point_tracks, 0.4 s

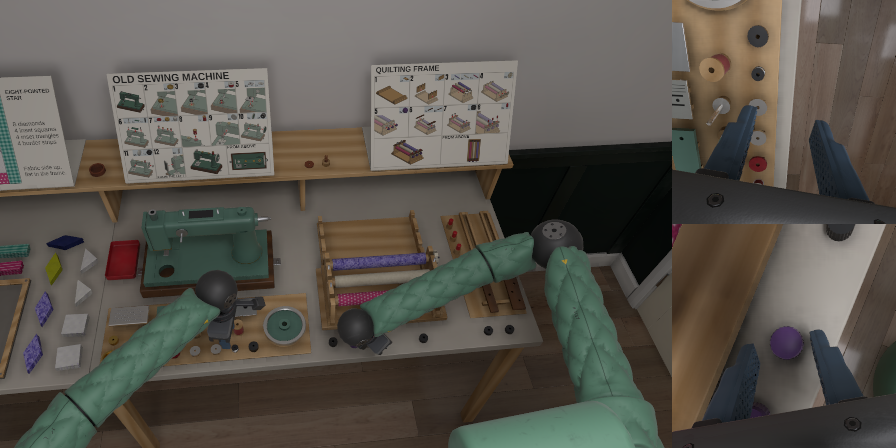R 119 306 1485, 35 29 89, 65 61 -45, 42. L -264 271 1335, -4 62 79, -6 78 -62, 44. Base. Camera 1391, 4 -62 -78
0: (365.7, 330.6, 1.378)
1: (371.1, 327.7, 1.499)
2: (386.7, 343.8, 1.471)
10: (220.8, 309.7, 1.240)
11: (224.5, 345.9, 1.315)
12: (229.3, 322.1, 1.355)
base: (0.000, 0.000, 0.000)

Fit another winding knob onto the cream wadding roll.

0: (368.5, 332.1, 1.399)
1: (373.6, 329.1, 1.520)
2: (389.0, 345.0, 1.492)
10: (220.8, 309.7, 1.240)
11: (224.5, 345.9, 1.315)
12: (229.3, 322.1, 1.354)
